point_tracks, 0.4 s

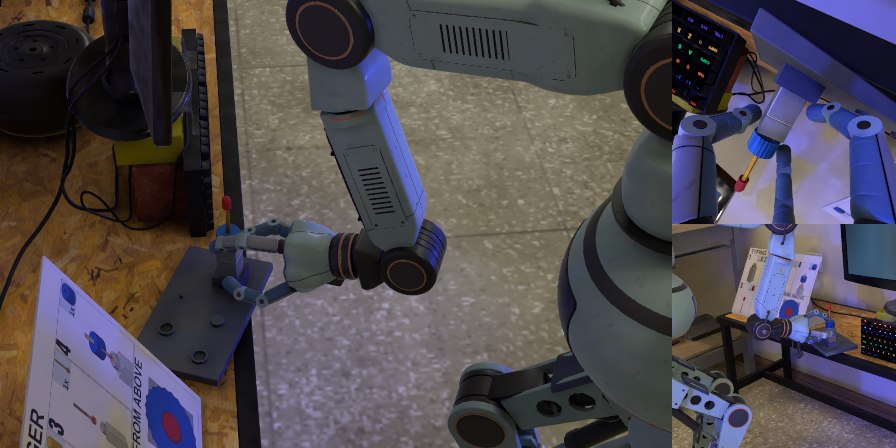R -139 43 1480, -94 1 35, -26 64 -72, 53, tips 0 -35 146, 30 17 146, -30 17 146. Camera 1102, 2 -74 -67
0: (314.3, 255.3, 1.438)
1: (238.8, 237.1, 1.506)
2: (220.5, 274.0, 1.454)
3: (0.000, -0.035, 0.146)
4: (0.030, 0.017, 0.146)
5: (-0.030, 0.017, 0.146)

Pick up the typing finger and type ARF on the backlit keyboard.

0: (314.5, 255.0, 1.438)
1: (237.8, 239.2, 1.503)
2: (221.8, 271.4, 1.457)
3: (0.000, -0.033, 0.146)
4: (0.024, 0.014, 0.146)
5: (-0.025, 0.014, 0.146)
